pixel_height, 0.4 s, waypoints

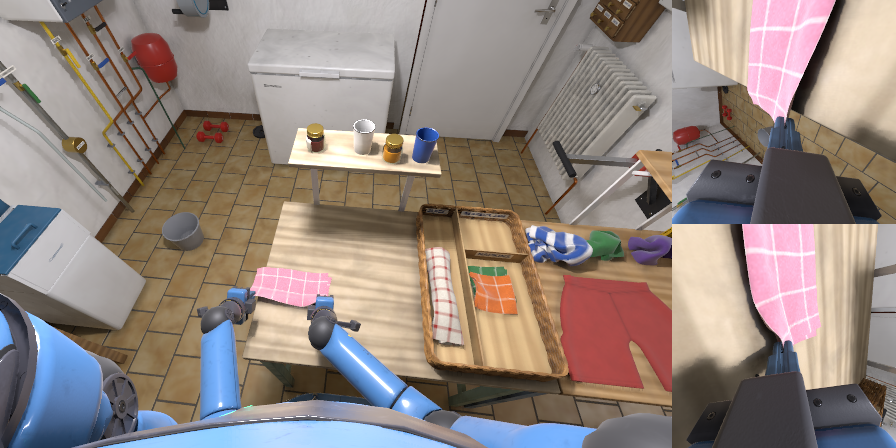R -38 891 338, -4 77 63, 8 -63 78, 2. L -275 891 362, 6 78 62, -8 63 -77, 2. Base. Head 6 54. Camera 918, 0 81 58, 100 0 0

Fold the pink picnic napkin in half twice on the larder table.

R324295044495500500501 L249288045495500500501 B500500500
